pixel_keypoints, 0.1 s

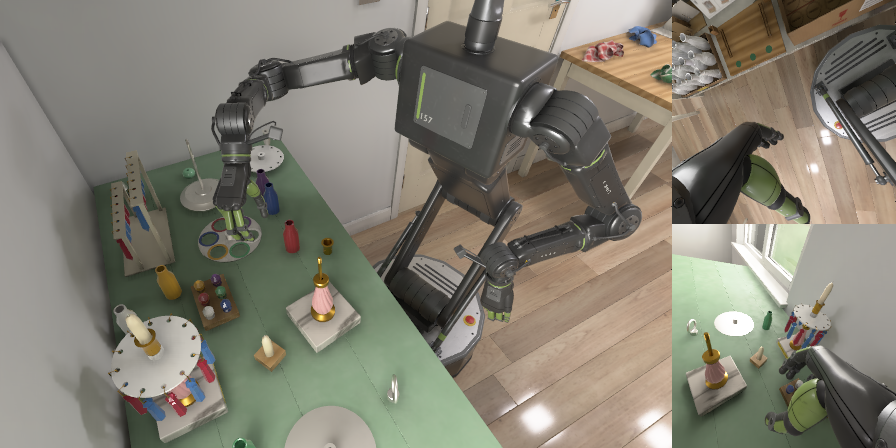R -174 1 871, 29 72 63, -36 69 -63, 57, tips 15 10 125, 24 82 125, 6 82 125, -10 41 66, -22 39 59. L 449 188 1097, 61 6 79, 30 -94 -16, 96, tips 15 12 123, 21 -106 124, 4 -106 125, -13 -107 122, -28 -104 102. Base. Camera 1630, -1 -69 -73

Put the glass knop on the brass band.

R382406525414459518396489526t500503500i500499500m500499500r500500500l500500499 L649606500 B500500500
